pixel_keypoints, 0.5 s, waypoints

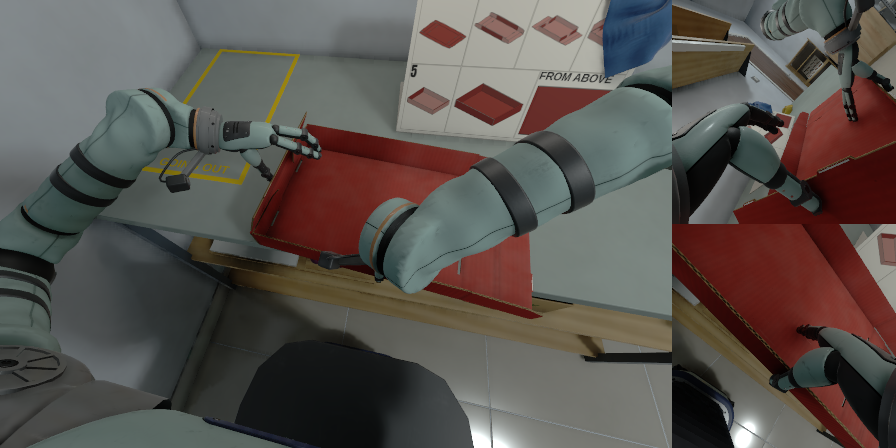R 73 86 437, -5 74 67, 27 -63 73, 75, tips 12 35 105, 21 117 86, 3 128 87. L -74 -98 430, 55 34 76, -83 31 47, 81, tips 12 14 102, 18 -90 104, 3 -89 106. Base. Head 12 48. Camera 1236, -5 -46 -89

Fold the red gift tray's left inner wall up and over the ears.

R556496523538606519544553499t499501500i500500500m501493507 L408350507445434503489399509t503492503i500499499m500500500 B500500500 E499500
